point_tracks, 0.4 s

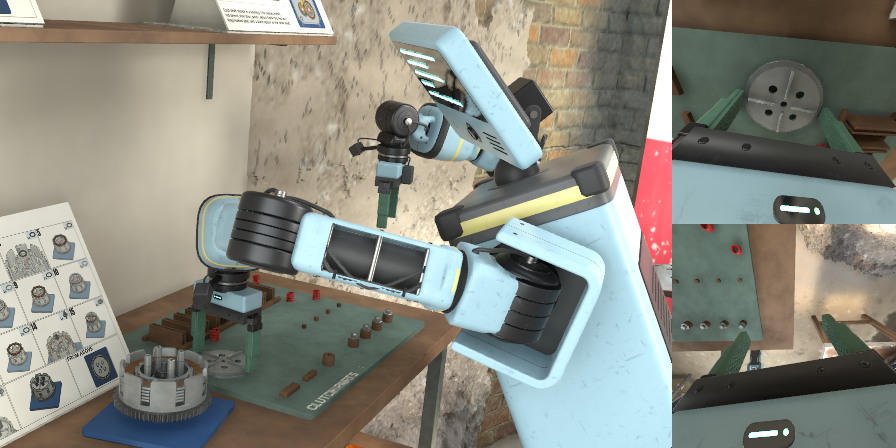R 107 -15 1843, -9 97 23, 23 -21 95, 100. L -188 218 1462, -9 97 24, -82 -20 53, 105. Base. Camera 602, 9 -97 -24
0: (391.6, 159.9, 1.815)
1: (380.6, 221.8, 1.786)
2: (390.7, 210.4, 1.900)
10: (227.1, 285.2, 1.434)
11: (195.4, 343.1, 1.495)
12: (251.7, 364.2, 1.429)
base: (0.000, 0.000, 0.000)

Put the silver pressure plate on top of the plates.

10: (227.1, 286.8, 1.434)
11: (196.2, 344.9, 1.494)
12: (250.7, 365.4, 1.430)
